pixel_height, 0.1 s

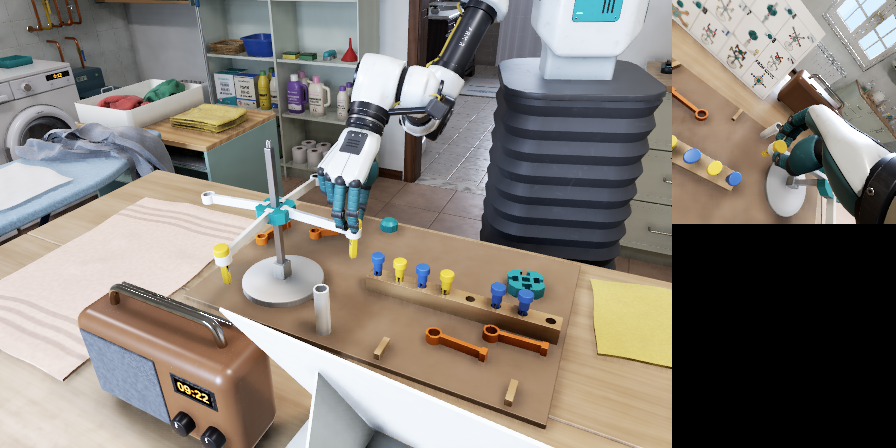R 14 381 689, -7 100 -1, -44 -4 -90, 15, tips 15 31 125, 23 62 125, 6 60 126, -10 43 55, -22 42 51. Base. Camera 553, -2 49 87, 100 4 0

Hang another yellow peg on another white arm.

R353219173500500500504t500497500i500503500m500503500r500499500l500500500 B500500500
